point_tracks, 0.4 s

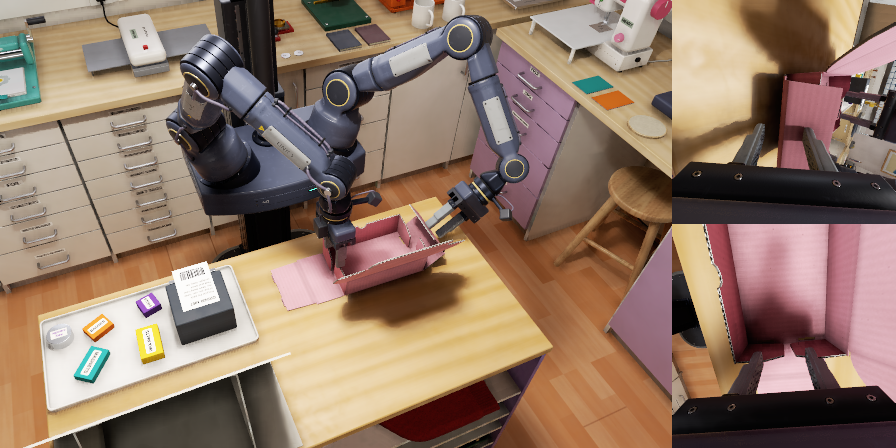R -3 64 1287, -2 70 72, 40 66 -63, 53. L 241 9 1369, -75 63 23, -55 -38 -74, 48. Base. Camera 1051, 2 -69 -73
0: (334.6, 213.8, 1.201)
1: (327.3, 240.3, 1.310)
2: (340.1, 262.8, 1.264)
10: (475.4, 194.9, 1.342)
11: (429.3, 221.3, 1.344)
12: (441.2, 232.0, 1.394)
base: (0.000, 0.000, 0.000)

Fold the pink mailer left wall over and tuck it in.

0: (334.2, 218.1, 1.209)
1: (326.8, 243.5, 1.319)
2: (339.6, 266.5, 1.273)
10: (459.2, 195.9, 1.319)
11: (413.1, 224.3, 1.328)
12: (427.1, 234.0, 1.377)
